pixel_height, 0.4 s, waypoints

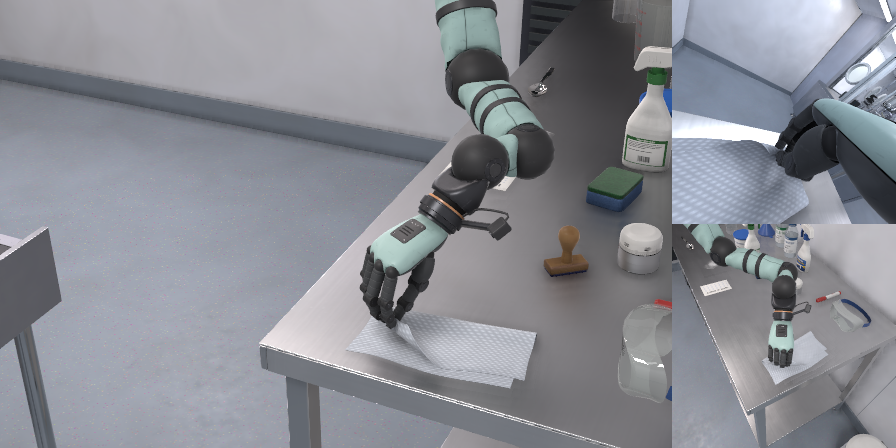R 61 814 1170, -16 98 -10, -82 -19 -55, 0, tips 15 46 121, 21 58 124, 5 57 124, -11 54 122, -30 56 109. Base. Camera 861, -1 50 87, 100 2 0

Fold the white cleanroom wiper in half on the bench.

R376317047500499500500t502508497i499493498m500498499r500502500l500502500 B500500500
